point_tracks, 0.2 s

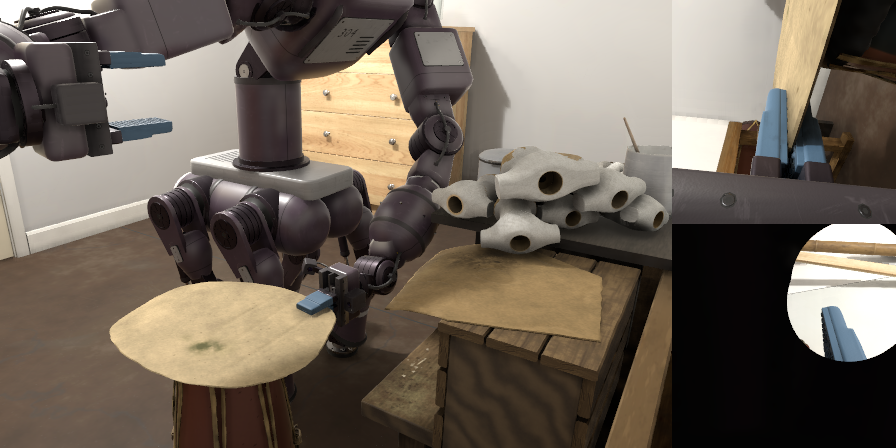R -180 -125 513, 75 -23 62, -1 -94 -33, 50. L -46 147 909, -70 28 -66, 4 93 36, 2. Camera 899, 0 -94 -33
0: (6.6, 103.9, 0.438)
1: (152.5, 129.1, 0.525)
2: (143.2, 54.3, 0.501)
10: (355.3, 284.0, 0.989)
11: (308.3, 315.0, 0.913)
12: (307.6, 303.5, 0.905)

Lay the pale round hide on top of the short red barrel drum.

0: (6.5, 102.8, 0.438)
1: (152.4, 128.5, 0.525)
2: (143.2, 53.7, 0.502)
10: (354.8, 292.0, 0.993)
11: (308.0, 322.7, 0.917)
12: (307.4, 312.5, 0.910)
